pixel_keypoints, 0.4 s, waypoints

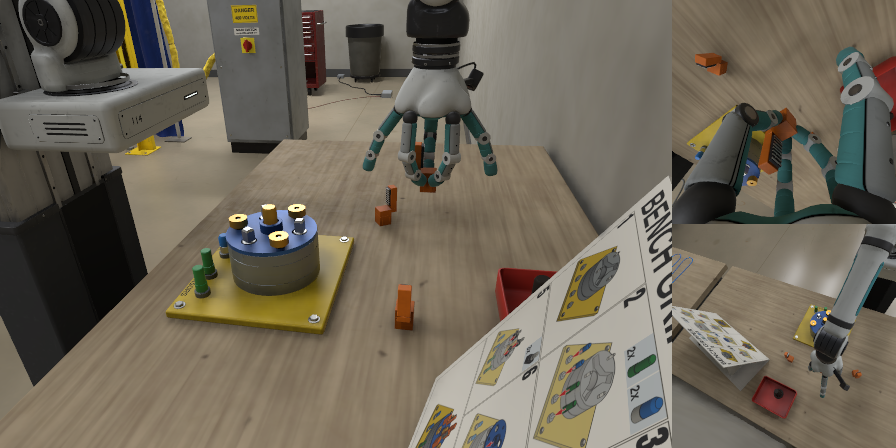R 133 -74 664, 3 89 46, -20 46 -87, 19, tips 0 -17 145, 90 -29 145, 9 15 145, -9 15 145, -89 -29 145. Base. Camera 392, -4 -89 -46

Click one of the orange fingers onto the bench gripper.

R480295438484423435480433452t500530477i500500500m489474482r511473481l500500500 B500500500
